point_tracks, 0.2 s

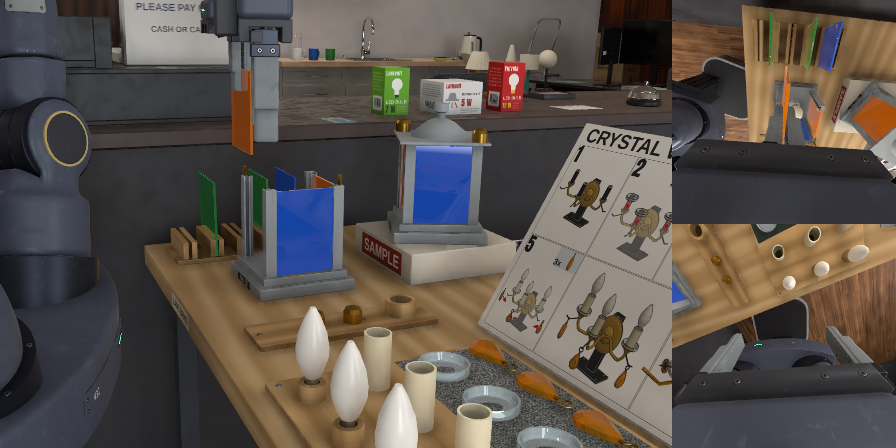R -69 -100 713, -2 97 26, 12 26 -96, 110. L -146 -218 1148, -2 97 26, 91 -9 40, 4. Base. Camera 382, 2 -97 -26
0: (262.5, -12.3, 0.682)
1: (261.0, 111.4, 0.775)
2: (265.2, 128.0, 0.650)
10: (239.1, 0.7, 1.117)
11: (247.5, 81.8, 1.152)
12: (232.7, 82.0, 1.143)
base: (0.000, 0.000, 0.000)

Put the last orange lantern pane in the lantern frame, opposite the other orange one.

0: (262.2, -12.3, 0.682)
1: (260.9, 111.3, 0.775)
2: (265.2, 128.0, 0.650)
10: (246.6, -6.3, 1.063)
11: (254.0, 79.0, 1.098)
12: (240.9, 79.1, 1.090)
